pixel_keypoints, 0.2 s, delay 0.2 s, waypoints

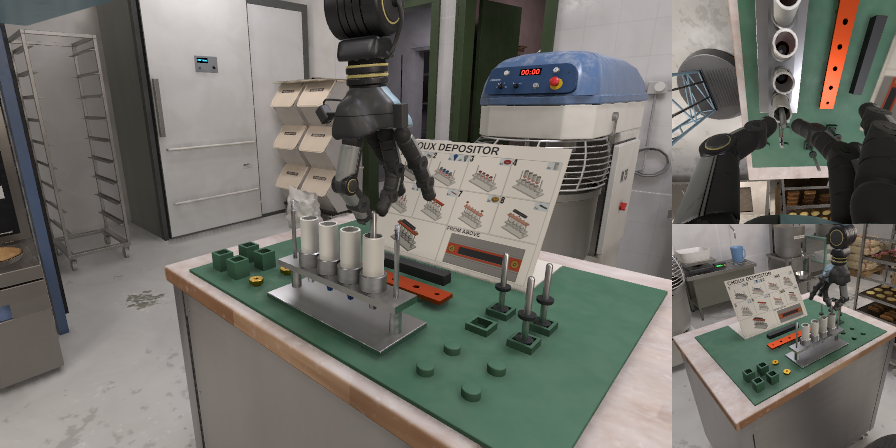R 57 -29 647, 7 94 33, 72 -28 64, 19, tips 0 -22 176, 30 104 172, 0 20 178, -30 106 171. Camera 1277, -2 -96 -28

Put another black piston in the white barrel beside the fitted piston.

R559320503552445499570435504t500497500i500520486m500502500r500518487
